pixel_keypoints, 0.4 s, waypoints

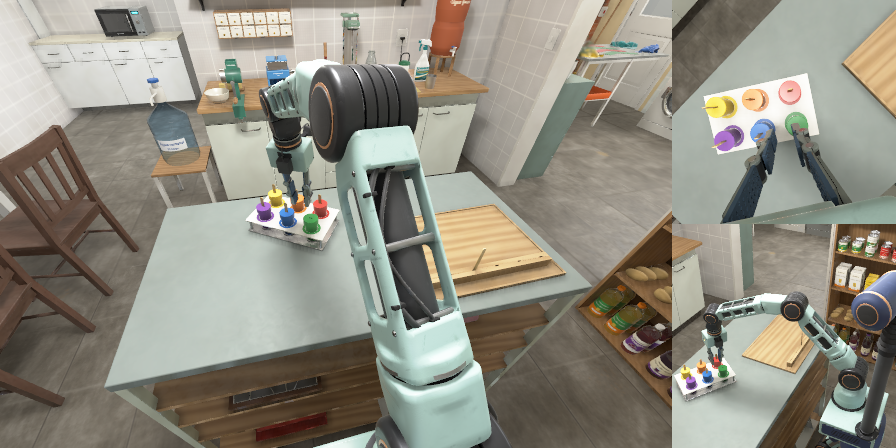R -100 -74 807, 6 63 77, 96 19 -23, 28. Base. Camera 643, 0 -74 -67

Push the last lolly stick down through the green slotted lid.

R517418444507471442526473449 B500500500
